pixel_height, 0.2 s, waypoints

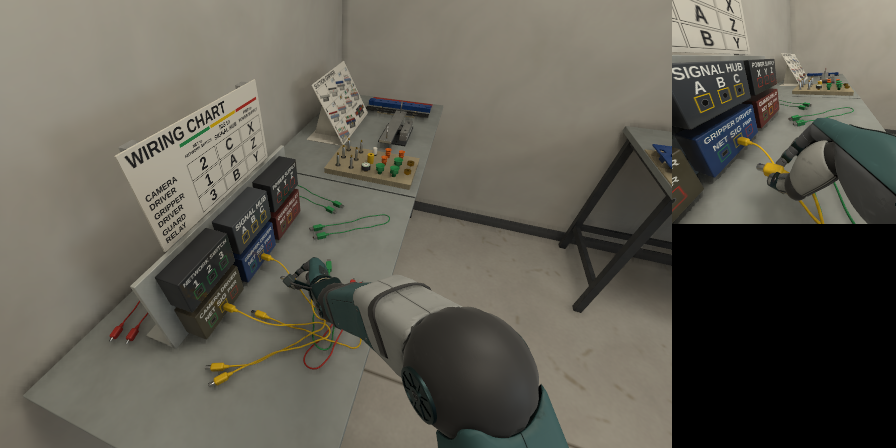R -107 635 508, -67 70 25, 33 -2 94, 3, tips 16 33 124, 16 58 126, 7 45 63. Base. Head 46 41. Camera 710, 0 66 75, 100 0 0

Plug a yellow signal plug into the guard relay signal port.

R293279075500500500497t501518494i503482493m500500500 B525500499
